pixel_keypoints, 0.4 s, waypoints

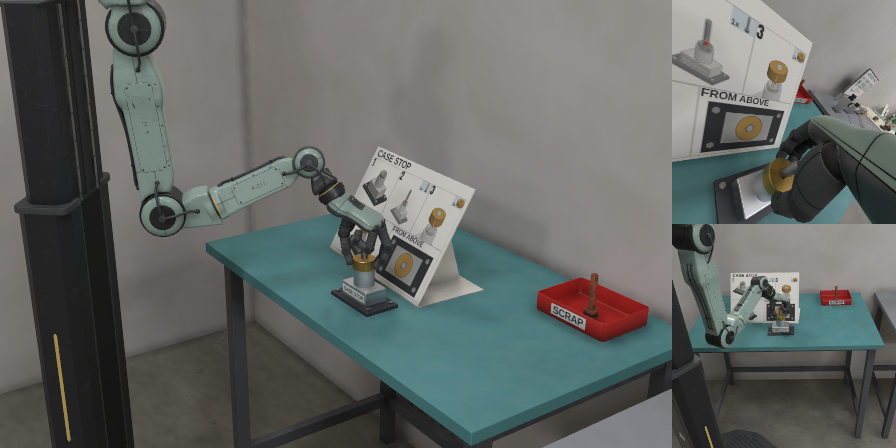R 65 80 2047, 1 94 35, 96 9 -26, 44, tips 13 24 148, 32 86 150, 8 88 150, -13 52 67. Base. Camera 907, -1 -94 -35

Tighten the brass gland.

R527477500519547502535553498t516530493i497485497m499485495r500500500 B500500500
